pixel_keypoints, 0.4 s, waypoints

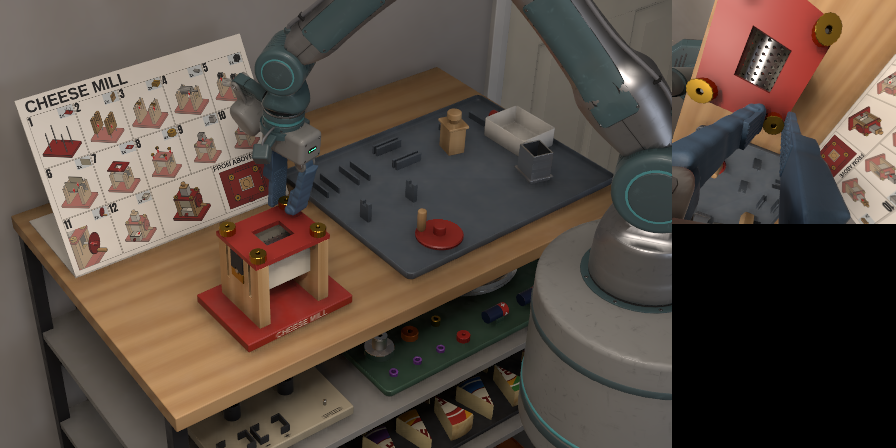R -89 -41 1766, -7 77 63, -76 -45 47, 24. Base. Camera 1165, 1 -81 -59

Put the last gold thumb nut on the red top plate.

R446367500447464503440454498 B500500500
